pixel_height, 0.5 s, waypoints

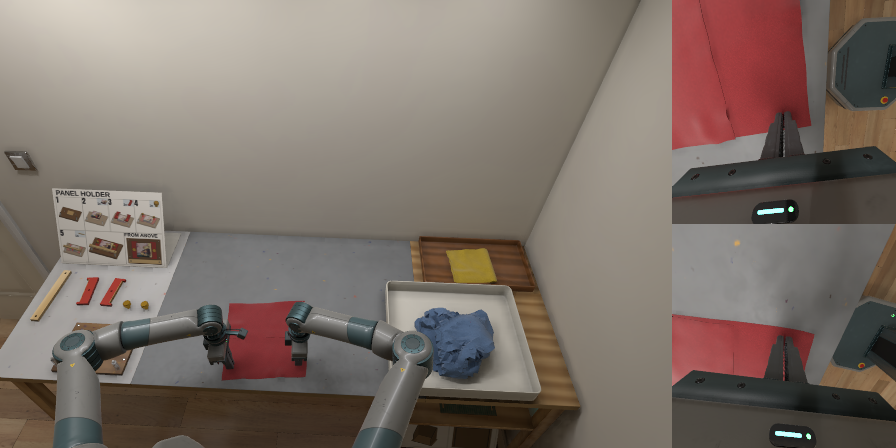R -103 1335 708, -7 100 1, 4 1 -100, 4. L -327 1335 694, 7 100 0, 5 0 -100, 4. Base. Camera 1349, 1 70 71, 100 -2 0

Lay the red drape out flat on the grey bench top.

R295370014500499501503 L226370012500504499503 B500500500
